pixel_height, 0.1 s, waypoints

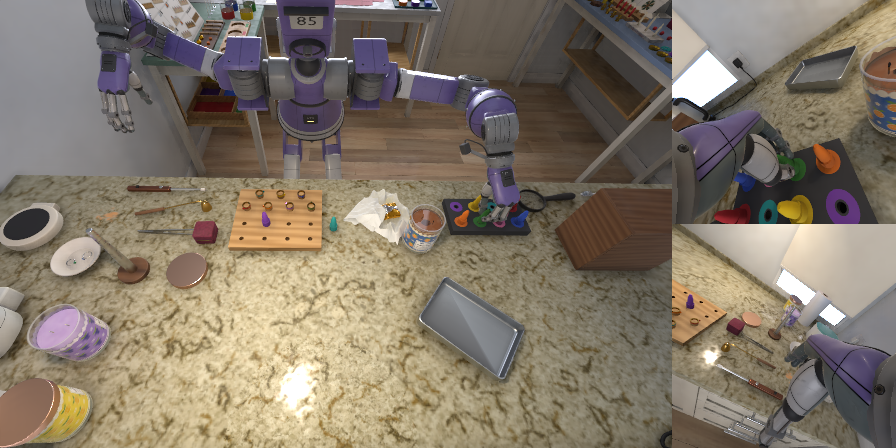R -491 487 680, 0 100 0, -7 0 -100, 96, tips 15 -12 123, 21 106 124, 4 106 125, -13 107 122. L 430 634 494, 2 100 -1, -31 1 95, 7, tips 16 -36 125, 24 -58 125, 5 -58 125, -10 -43 56. Base. Camera 694, 3 82 58, 100 -4 0

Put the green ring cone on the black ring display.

R137112207500498500500t500500500 L484214055500500500493t500500499i500501500m500501500r500500500 B500501500
